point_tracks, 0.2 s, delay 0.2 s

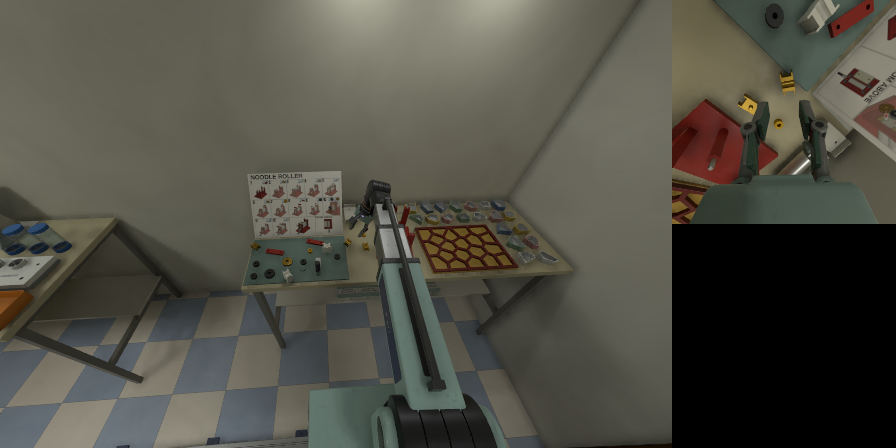R 90 26 973, -27 64 72, -73 -63 28, 39. Base. Camera 791, 0 -72 -69
0: (366.0, 210.1, 0.887)
1: (360.8, 233.4, 0.965)
2: (350.6, 224.8, 0.981)
base: (0.000, 0.000, 0.000)

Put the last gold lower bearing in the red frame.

0: (362.4, 216.2, 0.919)
1: (356.6, 237.6, 0.998)
2: (346.0, 229.8, 1.007)
